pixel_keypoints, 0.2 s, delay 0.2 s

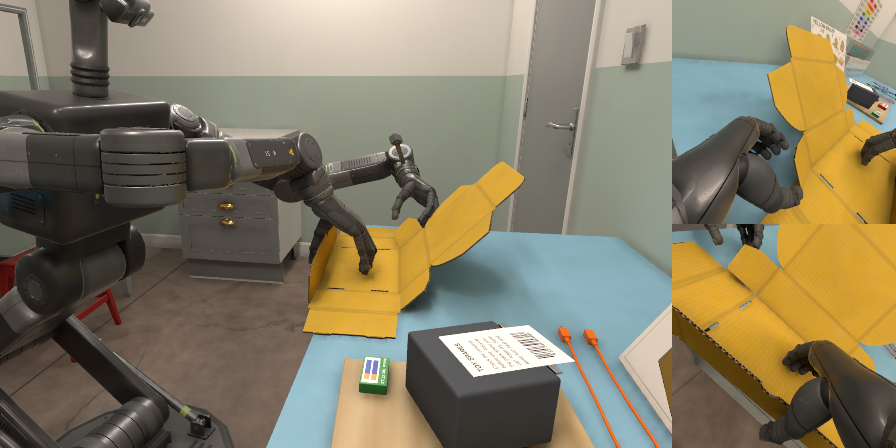R 5 71 913, -15 93 34, 99 13 8, 83, tips 15 -3 124, 21 96 125, 4 95 125, -12 97 122, -28 98 106. L 172 -17 1097, -45 74 -50, -84 -16 52, 52, tips 15 -13 125, 21 -80 126, 4 -81 125, -12 -80 122, -27 -82 109. Base. Camera 356, 0 -96 -29

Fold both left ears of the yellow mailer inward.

R512475503473554502527567504t500501500i500500500m500513500r500500500l500500500 L574439489546491482565495493t500488500i500511500m500510500r500511500l500511500 B500500500
